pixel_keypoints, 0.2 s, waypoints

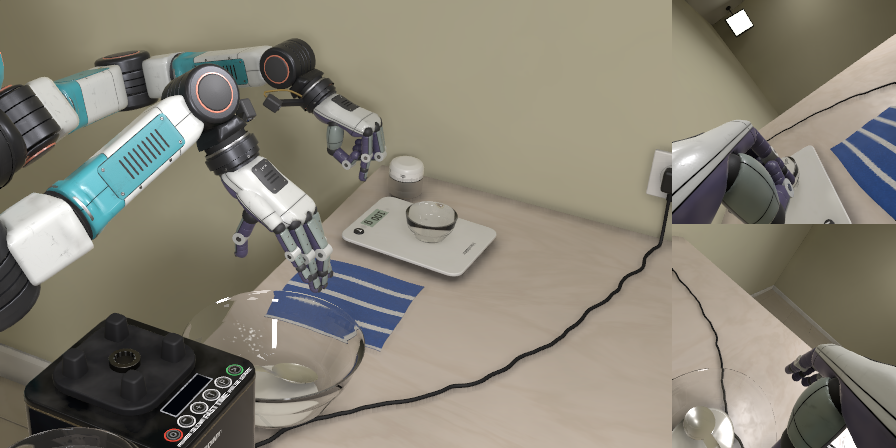R -64 44 1353, -5 86 51, 90 26 -36, 93, tips 15 -10 122, 21 103 119, 4 105 123, -13 105 119, -28 101 98. L 44 -79 1812, 20 94 29, -87 3 49, 0, tips 22 -45 80, 18 -48 118, 6 -36 86, -9 -32 78, -20 -32 71. Camera 978, 5 -86 -51

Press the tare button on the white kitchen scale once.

R447420502405531502486568502 L510301496519410497530409497t500500501i500500500m500500500r500500500l500500500
